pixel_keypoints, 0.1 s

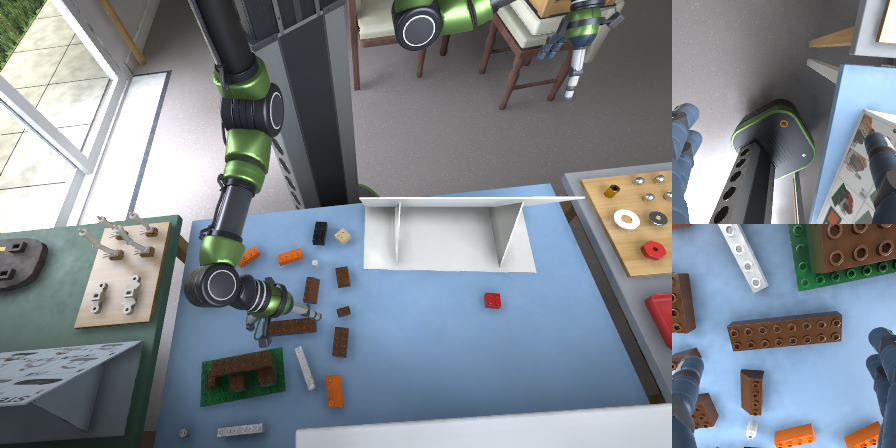R -117 211 800, 10 51 86, -99 10 6, 126, tips 0 -75 146, 12 74 147, -12 74 147. L 521 -356 849, 10 50 86, 4 86 -51, 126, tips 0 75 145, 12 -74 147, -12 -74 147. Base. Camera 863, -10 -50 -86

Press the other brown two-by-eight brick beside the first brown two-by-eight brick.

R436619531480638528418648526t500500500i500500500m500500500 L743199500 B500500500
